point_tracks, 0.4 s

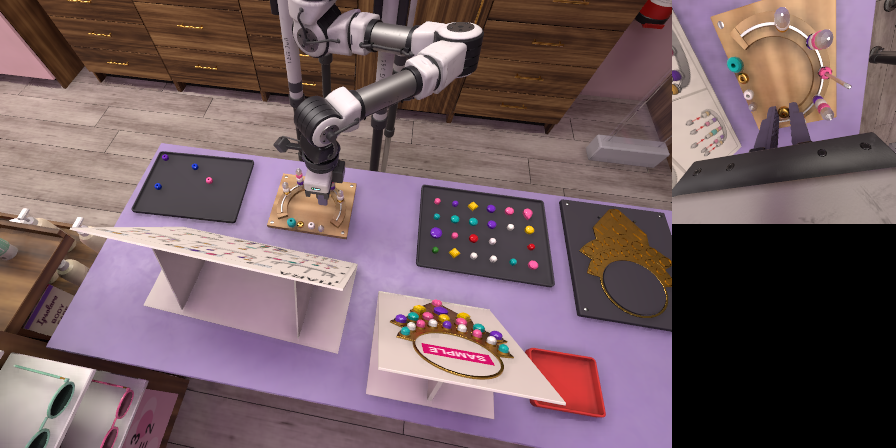R -27 -63 776, 1 48 88, 18 -86 47, 16. Base. Camera 714, -1 -49 -87
0: (320.4, 160.4, 0.671)
1: (321.4, 201.5, 0.767)
2: (324.6, 188.2, 0.784)
base: (0.000, 0.000, 0.000)

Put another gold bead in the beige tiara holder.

0: (321.6, 177.9, 0.704)
1: (321.8, 218.5, 0.795)
2: (326.1, 200.2, 0.820)
